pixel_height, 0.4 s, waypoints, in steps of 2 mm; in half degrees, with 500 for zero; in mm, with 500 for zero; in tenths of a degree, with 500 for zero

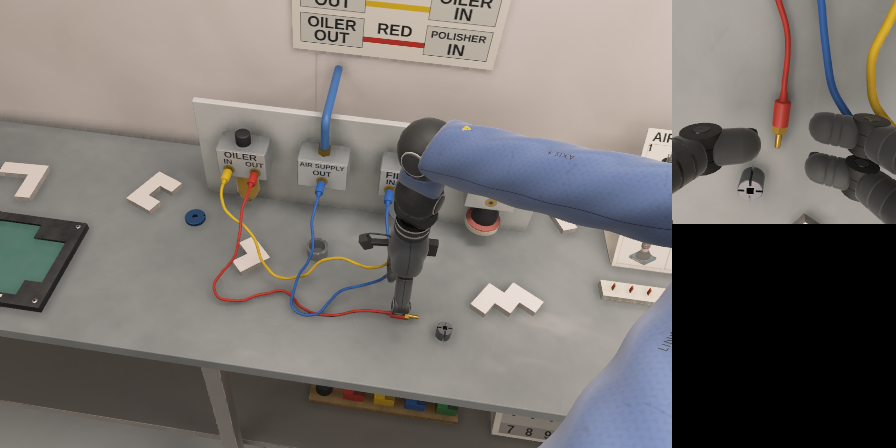R 150 916 649, -1 100 1, 10 -1 99, 30, tips 0 -27 159, 15 25 160, -15 26 160. Base. Camera 1883, 3 75 66, 100 -3 0

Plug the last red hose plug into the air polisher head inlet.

R395305459499505500499t500500500i500500500m500500500 B500500500
